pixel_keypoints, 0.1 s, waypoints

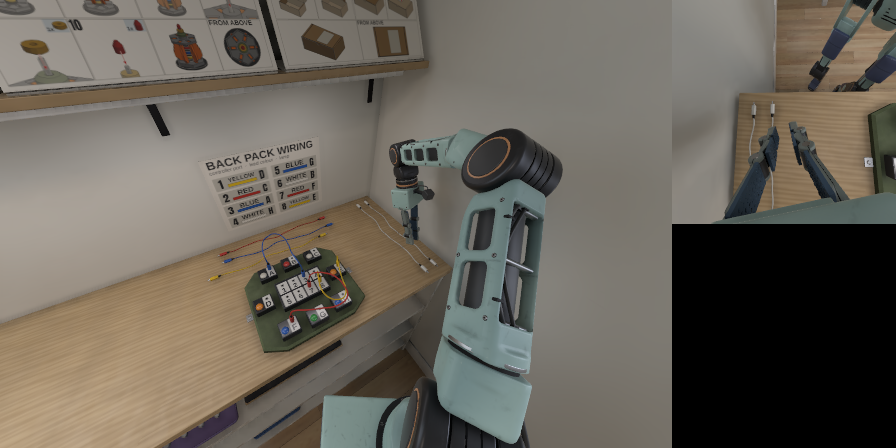R 260 42 765, 22 88 41, -71 43 -55, 21. Head 2 42. Camera 683, 0 -74 -67

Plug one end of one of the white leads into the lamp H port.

R568482584581525550573532556 E500495
